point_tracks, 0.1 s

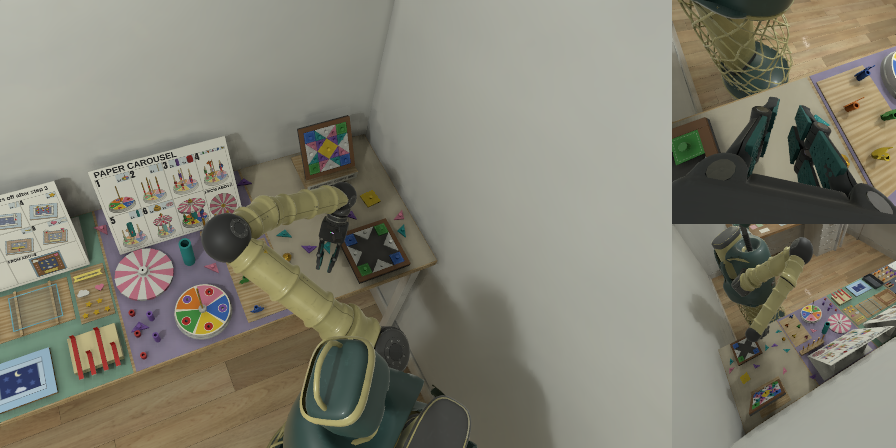R -33 124 1748, -23 91 36, -96 -26 6, 24. Base. Camera 2452, 10 -51 -85
0: (333.1, 228.1, 1.705)
1: (331.2, 264.0, 1.747)
2: (317.8, 260.3, 1.750)
base: (0.000, 0.000, 0.000)

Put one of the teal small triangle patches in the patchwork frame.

0: (319.6, 232.6, 1.698)
1: (314.8, 268.5, 1.738)
2: (302.0, 263.2, 1.744)
